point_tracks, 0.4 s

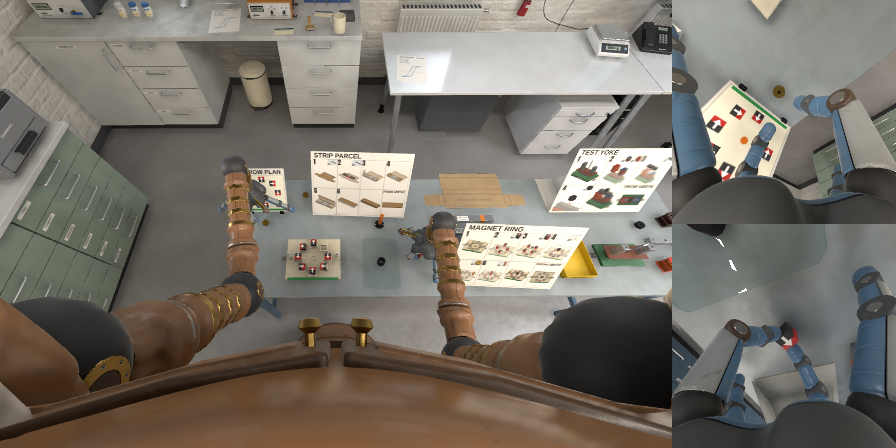R 349 127 1130, 1 45 89, 91 -37 18, 18, tips 0 -19 177, 119 0 176, 0 18 177, -119 0 176. L -323 -50 1113, 0 45 89, 0 89 -45, 45, tips 0 32 178, 146 0 158, 0 -32 179, -146 0 157. Base. Head 0 63. Camera 1105, 0 -45 -89
0: (426.9, 242.3, 1.023)
1: (414.5, 255.2, 1.126)
2: (422.2, 251.6, 1.133)
3: (0.000, -0.019, 0.177)
4: (0.119, 0.000, 0.176)
5: (0.000, 0.018, 0.177)
6: (-0.119, 0.000, 0.176)
10: (248.3, 195.0, 1.006)
11: (255.6, 217.7, 1.099)
12: (257.7, 204.1, 1.128)
13: (0.000, 0.032, 0.178)
14: (0.146, 0.000, 0.158)
15: (0.000, -0.032, 0.179)
16: (-0.146, 0.000, 0.157)
base: (0.000, 0.000, 0.000)
head: (-0.001, 1.100)

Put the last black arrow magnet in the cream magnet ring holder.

0: (429.4, 239.1, 0.995)
1: (418.0, 251.9, 1.100)
2: (422.8, 249.7, 1.104)
3: (0.000, 0.007, 0.160)
4: (0.116, 0.000, 0.177)
5: (0.000, -0.019, 0.150)
6: (-0.116, 0.000, 0.177)
10: (248.4, 195.0, 1.006)
11: (255.6, 217.8, 1.098)
12: (257.6, 204.1, 1.128)
14: (0.145, 0.000, 0.158)
16: (-0.146, 0.000, 0.158)
base: (0.000, 0.000, -0.001)
